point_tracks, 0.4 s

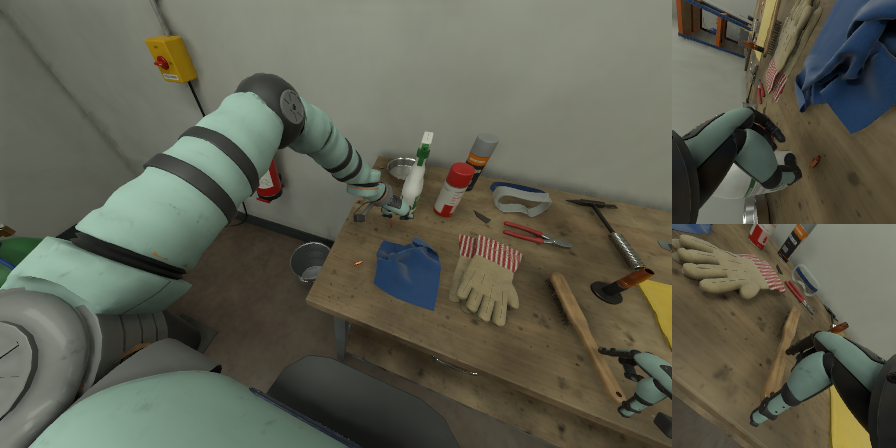R 506 281 408, 2 66 75, 37 -70 61, 60, tips 13 -11 103, 13 88 104, 5 36 62. L 181 -20 679, 14 32 94, -97 -15 19, 10, tips 14 -23 91, 15 -56 92, 5 -36 62. Base. Head 22 46. Camera 709, -2 -66 -75
0: (689.9, 364.8, 0.318)
1: (622.0, 403.5, 0.383)
2: (604.9, 354.1, 0.432)
3: (0.013, -0.011, 0.103)
4: (0.013, 0.088, 0.104)
5: (0.005, 0.036, 0.062)
10: (400.0, 200.3, 0.567)
11: (389.6, 215.8, 0.682)
12: (399.9, 217.3, 0.677)
13: (0.014, -0.023, 0.091)
14: (0.015, -0.056, 0.092)
15: (0.005, -0.036, 0.062)
base: (0.000, 0.000, 0.000)
head: (0.381, 0.802)

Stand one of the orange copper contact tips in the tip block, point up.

0: (688.4, 363.7, 0.318)
1: (620.9, 402.5, 0.384)
2: (604.0, 353.3, 0.433)
3: (0.013, -0.010, 0.103)
4: (0.013, 0.089, 0.104)
5: (0.005, 0.037, 0.063)
10: (394.9, 202.8, 0.583)
11: (386.5, 216.7, 0.699)
12: (396.1, 218.9, 0.692)
14: (0.014, -0.055, 0.091)
15: (0.005, -0.036, 0.063)
